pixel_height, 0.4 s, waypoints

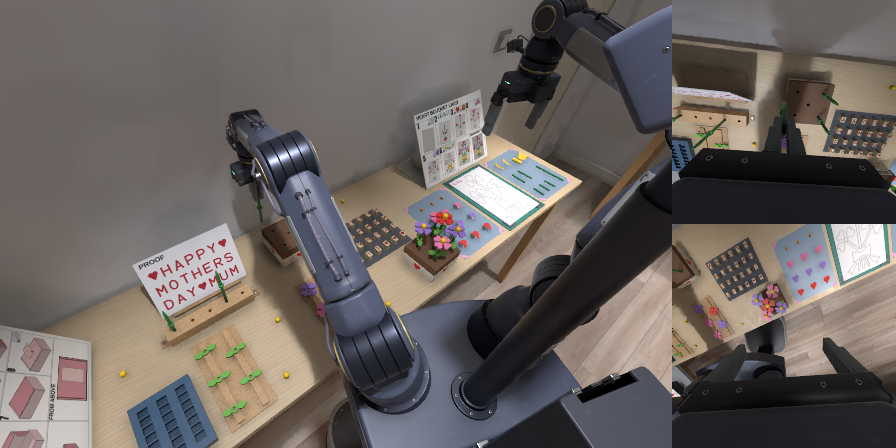R 418 402 710, 0 100 0, 95 0 30, 110. L -195 668 738, 0 100 -1, 78 0 62, 7. Base. Camera 924, 3 73 69, 100 -4 0

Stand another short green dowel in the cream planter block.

R509125522 L268199204501500500493 B500500500
